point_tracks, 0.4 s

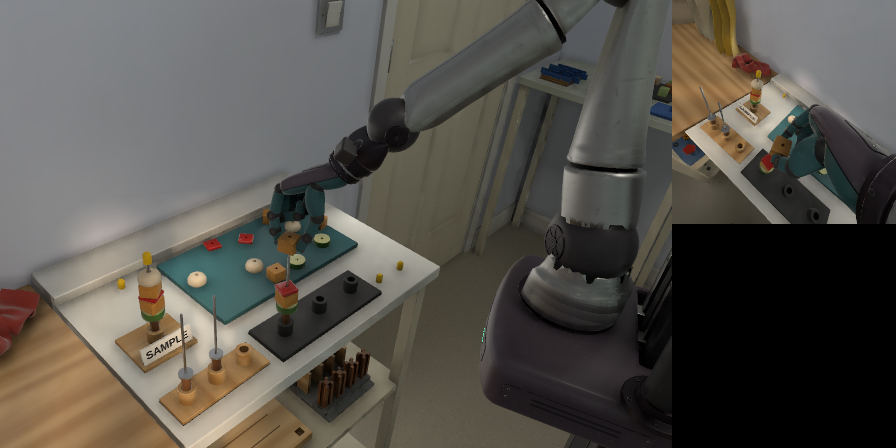R -71 25 881, -21 94 27, -91 -29 30, 13, tips 15 28 125, 15 66 125, 7 45 63, -10 42 56, -22 42 51. Camera 710, 9 -83 -55
0: (304.5, 163.8, 0.849)
1: (298.7, 242.2, 0.876)
2: (280.0, 235.9, 0.886)
3: (0.015, 0.028, 0.125)
4: (0.015, 0.066, 0.125)
5: (0.007, 0.045, 0.063)
6: (-0.010, 0.042, 0.056)
7: (-0.022, 0.042, 0.051)

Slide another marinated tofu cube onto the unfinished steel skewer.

0: (303.3, 181.3, 0.863)
1: (294.0, 256.6, 0.892)
2: (282.7, 252.7, 0.898)
3: (0.016, 0.040, 0.122)
4: (0.016, 0.055, 0.123)
6: (-0.011, 0.042, 0.057)
